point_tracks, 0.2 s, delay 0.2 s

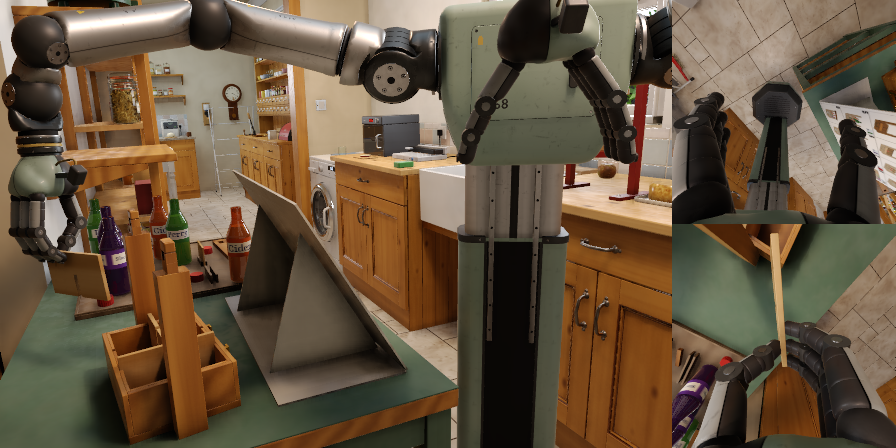R -433 42 764, 5 99 15, -44 16 -88, 0, tips 0 -10 144, 23 7 146, 0 7 146, -23 7 146. L 213 -80 514, 5 97 23, -97 0 23, 126, tips 0 76 145, 23 -74 147, 0 -74 147, -23 -74 147. Base. Camera 1227, -5 -97 -23
0: (43.1, 172.0, 0.746)
1: (60.3, 248.7, 0.773)
2: (48.1, 251.4, 0.755)
3: (0.000, -0.010, 0.144)
4: (0.023, 0.007, 0.146)
5: (0.000, 0.007, 0.146)
6: (-0.023, 0.007, 0.146)
10: (546.1, 23.0, 0.486)
11: (467.5, 148.3, 0.530)
12: (618.2, 144.0, 0.497)
13: (0.000, 0.076, 0.145)
14: (0.023, -0.074, 0.147)
15: (0.000, -0.074, 0.147)
16: (-0.023, -0.074, 0.147)
base: (0.000, 0.000, 0.000)

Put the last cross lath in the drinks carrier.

0: (40.5, 164.5, 0.671)
1: (61.5, 249.2, 0.700)
2: (54.3, 252.2, 0.680)
3: (0.000, 0.019, 0.125)
4: (0.023, -0.008, 0.139)
5: (0.000, -0.010, 0.138)
6: (-0.023, -0.010, 0.138)
10: (547.3, 23.3, 0.485)
11: (468.2, 148.8, 0.529)
12: (619.4, 144.8, 0.496)
